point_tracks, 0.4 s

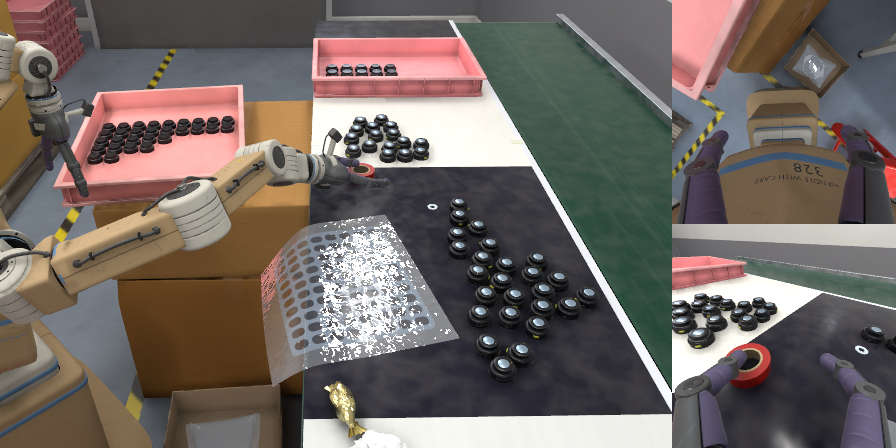R 71 -112 1337, 75 -1 66, 59 46 -67, 86, tips 0 -52 146, 0 50 147. L -543 -95 1229, 0 83 56, 72 39 -58, 126, tips 0 75 146, 0 -74 147. Camera 1457, 0 -82 -57
0: (325.6, 168.9, 1.258)
1: (352.8, 162.1, 1.372)
2: (383.0, 181.5, 1.302)
3: (0.000, -0.052, 0.146)
4: (0.000, 0.050, 0.147)
10: (49.0, 120.7, 1.161)
11: (81.9, 188.9, 1.187)
12: (48.2, 163.6, 1.271)
13: (0.000, 0.075, 0.146)
14: (0.000, -0.074, 0.147)

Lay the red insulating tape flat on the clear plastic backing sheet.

0: (313.9, 159.2, 1.277)
1: (336.1, 156.1, 1.398)
2: (368.3, 173.5, 1.332)
3: (0.000, -0.053, 0.146)
4: (0.000, 0.051, 0.147)
10: (49.0, 120.7, 1.162)
11: (82.0, 188.8, 1.187)
12: (48.2, 163.6, 1.271)
